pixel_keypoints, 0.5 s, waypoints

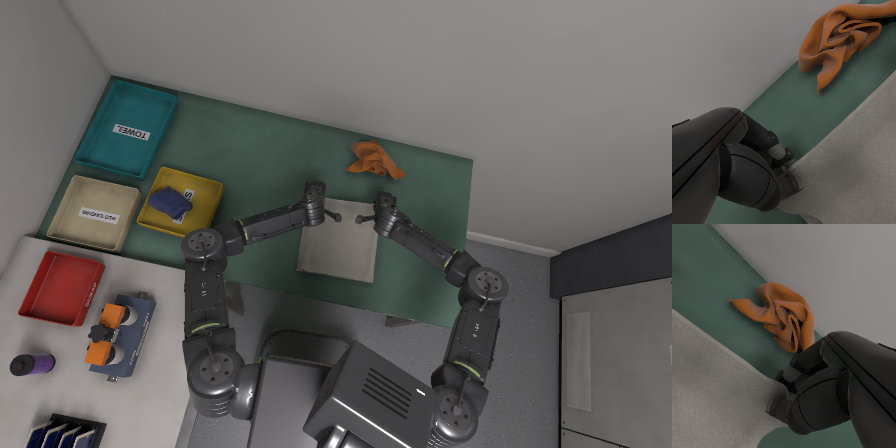R 130 -54 1230, -10 25 96, 16 -95 26, 0, tips 14 35 103, 18 49 106, 4 46 106, -11 41 102, -23 42 92. L -56 -82 1218, -10 25 96, -16 95 -26, 0, tips 14 -34 104, 18 -48 106, 3 -46 105, -11 -40 102, -24 -42 92. Base. Camera 1213, 11 -30 -95

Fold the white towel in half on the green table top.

R545487468538496476539486472t501517492i499489496m500494497r500500500l500500500 L480471468479479476480474473t501483492i499512495m501506497r500500500l500500500 B500500500
